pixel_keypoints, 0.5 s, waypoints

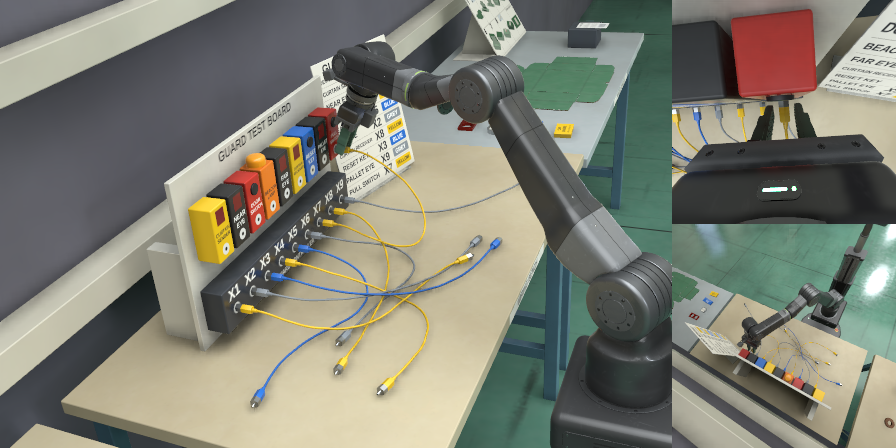R 18 -180 1853, -28 76 59, 42 -46 78, 29. Base. Camera 914, -10 -88 -46

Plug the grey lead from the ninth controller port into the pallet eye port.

R547294483527365490537355485 B500500500
